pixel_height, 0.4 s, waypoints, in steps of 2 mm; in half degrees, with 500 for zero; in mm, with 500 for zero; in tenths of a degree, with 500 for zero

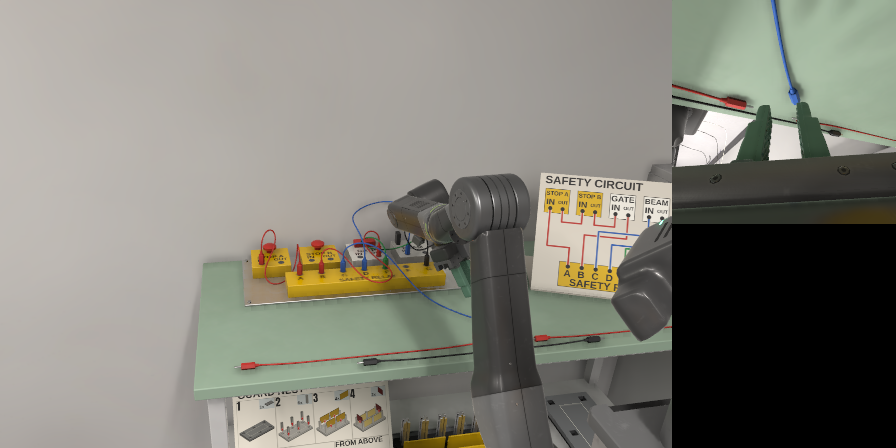R 317 653 1098, 45 84 -31, 65 -7 75, 23. Base. Camera 1575, 1 41 91, 100 -2 0

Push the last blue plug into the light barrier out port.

R485300447477497486500 B500500500
